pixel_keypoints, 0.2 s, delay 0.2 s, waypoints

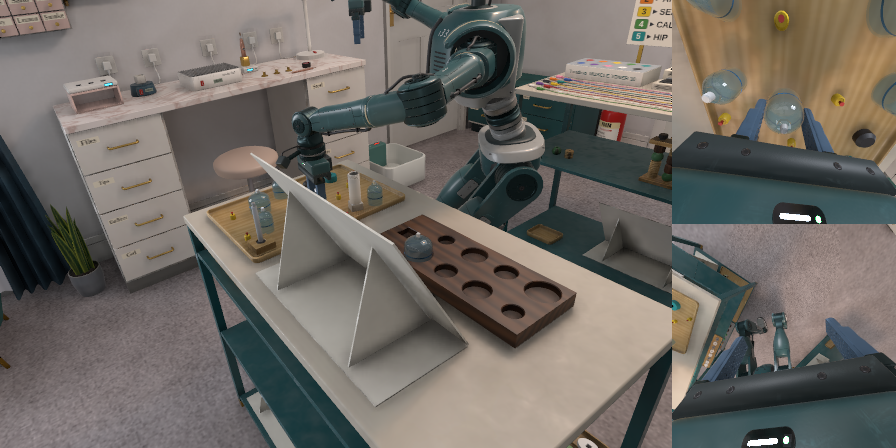R 80 -639 1530, 9 86 50, 16 -51 85, 110. L -48 -62 1164, 9 86 50, -41 -42 81, 49. Base. Camera 558, -9 -86 -50

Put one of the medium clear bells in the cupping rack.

R520163500 L476380483476441481485452488 B500500500
